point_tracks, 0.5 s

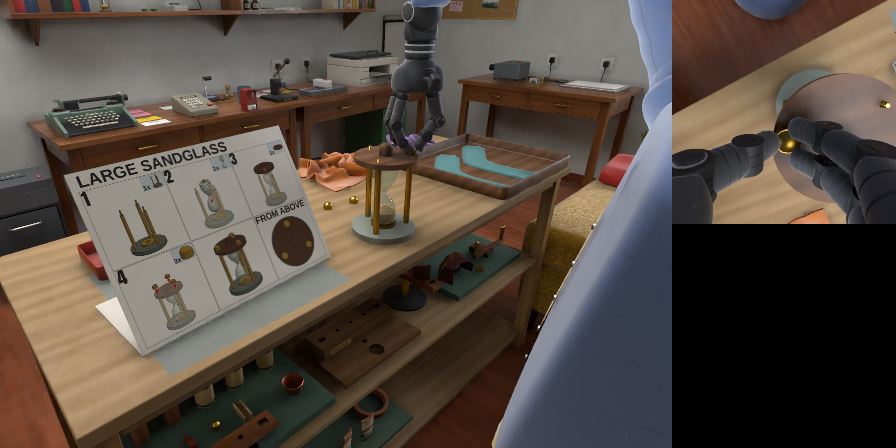R 172 -182 998, 1 90 44, -97 10 -20, 7, tips 0 -15 176, 15 13 177, -15 16 177. Base. Camera 493, -1 -90 -44
0: (416.1, 85.8, 0.946)
1: (417.9, 141.0, 1.001)
2: (406.5, 141.8, 0.996)
3: (0.000, -0.015, 0.176)
4: (0.015, 0.013, 0.177)
5: (-0.015, 0.016, 0.177)
base: (0.000, 0.000, 0.000)

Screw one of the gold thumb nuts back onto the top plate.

0: (416.0, 87.4, 0.947)
1: (417.1, 142.8, 1.000)
2: (406.7, 143.0, 0.999)
3: (0.000, -0.012, 0.175)
4: (0.015, 0.012, 0.177)
5: (-0.015, 0.014, 0.176)
